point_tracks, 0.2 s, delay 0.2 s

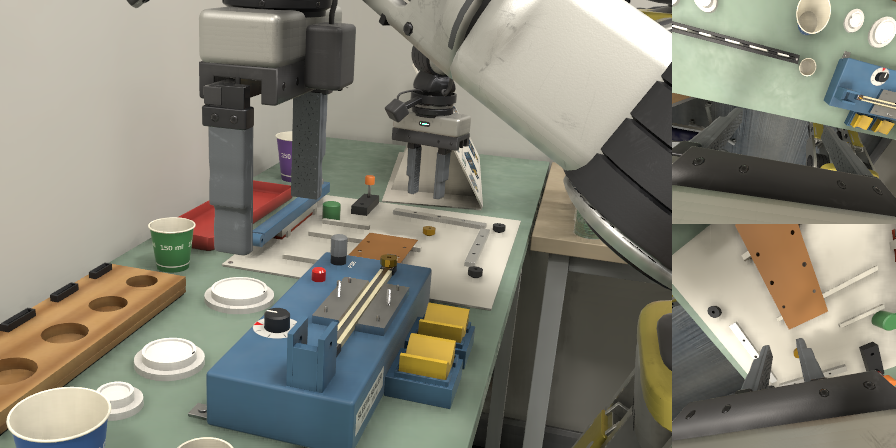R 143 -57 1240, -4 95 32, -84 -21 50, 34. L -39 -13 499, -4 95 32, 31 -29 90, 110. Base. Camera 1261, 4 -95 -32
0: (431.3, 111.9, 1.202)
1: (440.8, 190.3, 1.227)
2: (410.0, 184.1, 1.254)
10: (276.1, 7.3, 0.461)
11: (307.8, 177.6, 0.558)
12: (229.0, 233.6, 0.440)
base: (0.000, 0.000, 0.000)

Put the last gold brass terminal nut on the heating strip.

0: (437.3, 130.4, 1.272)
1: (446.2, 204.1, 1.297)
2: (417.0, 197.9, 1.325)
10: (275.8, 7.1, 0.461)
11: (307.6, 177.4, 0.558)
12: (228.7, 233.1, 0.441)
